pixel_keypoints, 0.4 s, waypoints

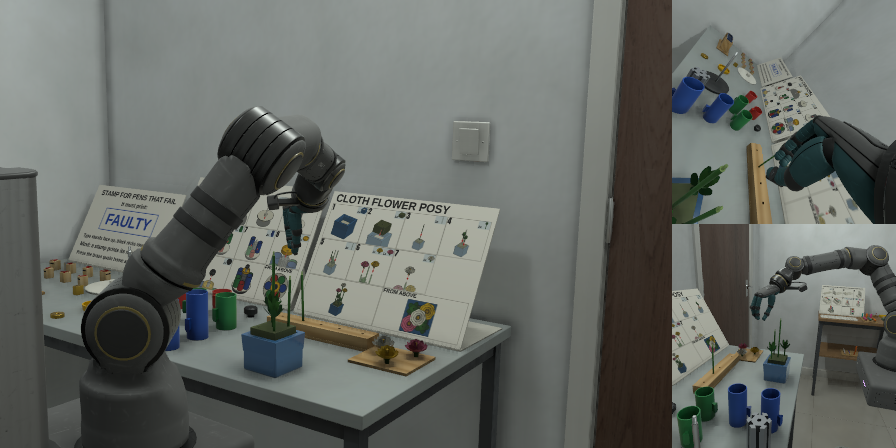R -80 38 1428, -7 92 39, -29 -39 88, 11, tips 12 23 104, 14 48 105, 3 46 105. Base. Camera 491, 2 -99 -16

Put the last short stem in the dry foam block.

R459473608464558608463551603t500500500i500500500m500500500 B500500500
